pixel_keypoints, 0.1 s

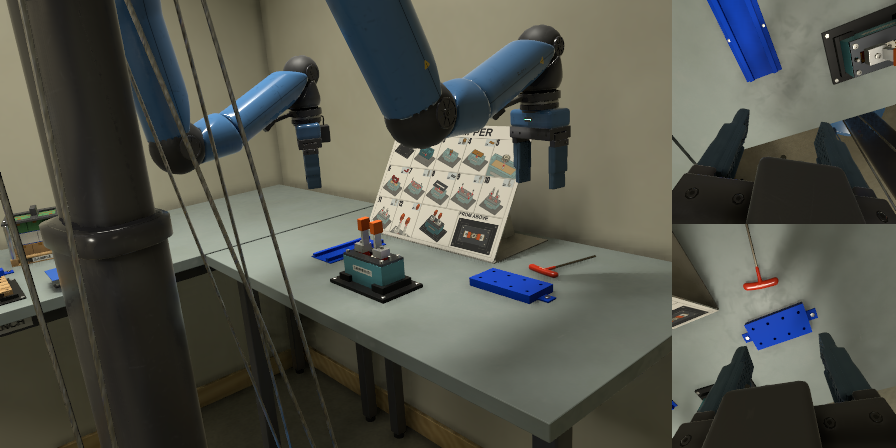R 363 -82 1020, 10 96 27, 43 20 -88, 70. L -49 -97 1244, 10 96 27, 10 26 -96, 70. Base. Camera 1238, -10 -96 -27

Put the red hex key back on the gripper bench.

done
